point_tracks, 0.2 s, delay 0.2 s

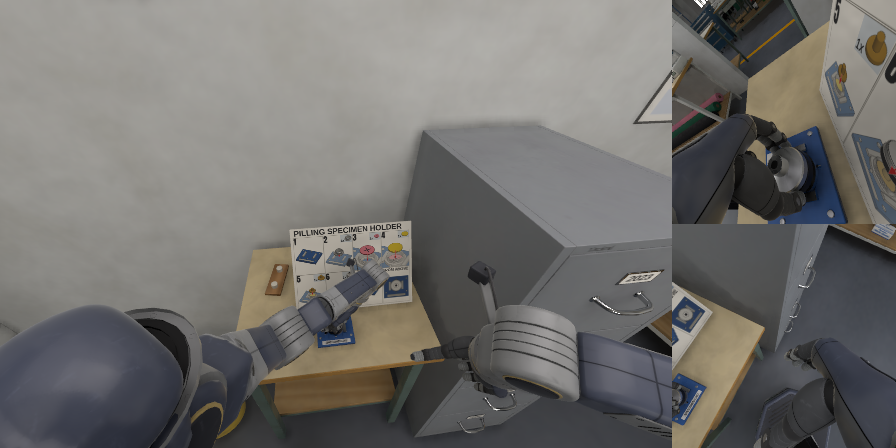R 193 245 448, -49 49 72, 87 28 40, 96, tips 15 -12 123, 21 106 124, 4 106 125, -13 107 122, -28 104 102. L -5 324 803, 0 79 61, 94 -21 26, 49, tips 15 -12 124, 23 -77 125, 6 -76 126, -10 -41 61, -21 -40 56. Base. Camera 790, 0 -78 -62
0: (506.2, 349.9, 0.361)
1: (417.2, 355.4, 0.425)
2: (462.0, 359.1, 0.471)
3: (0.015, -0.012, 0.123)
4: (0.021, 0.106, 0.124)
5: (0.004, 0.106, 0.125)
6: (-0.013, 0.107, 0.122)
7: (-0.028, 0.104, 0.102)
10: (333.1, 300.2, 0.729)
11: (343.2, 319.0, 0.812)
12: (323.2, 325.6, 0.794)
13: (0.015, -0.012, 0.124)
14: (0.023, -0.077, 0.125)
15: (0.006, -0.076, 0.126)
16: (-0.010, -0.041, 0.061)
17: (-0.021, -0.040, 0.056)
base: (0.000, 0.000, 0.000)

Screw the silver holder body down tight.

0: (506.0, 349.9, 0.361)
1: (417.1, 355.5, 0.425)
2: (462.0, 359.2, 0.471)
10: (332.4, 299.6, 0.732)
11: (340.2, 325.2, 0.795)
12: (325.9, 317.9, 0.816)
13: (0.016, -0.030, 0.122)
14: (0.023, -0.067, 0.124)
15: (0.006, -0.065, 0.123)
16: (-0.010, -0.041, 0.058)
17: (-0.021, -0.040, 0.054)
